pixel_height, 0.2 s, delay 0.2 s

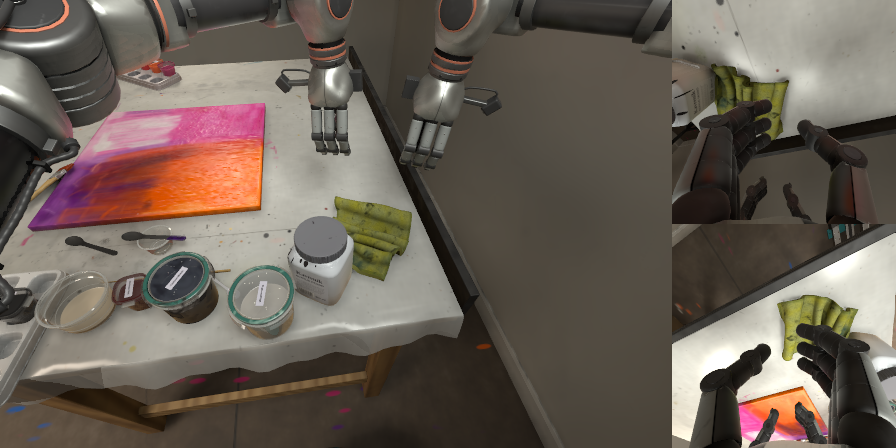R 155 336 477, -10 100 2, -21 0 -98, 30, tips 0 -25 145, 23 23 146, 0 23 146, -23 23 146. L 3 336 516, 10 99 -2, 21 0 98, 30, tips 0 25 145, 23 -22 147, 0 -22 147, -23 -22 147. Base. Camera 516, 0 75 66, 100 0 0

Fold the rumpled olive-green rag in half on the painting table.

R404181106500500500501t500500500i500500500m500500500r500500500 L341169107500500500501t500500500i500500500m500500500r500500500 B500500500
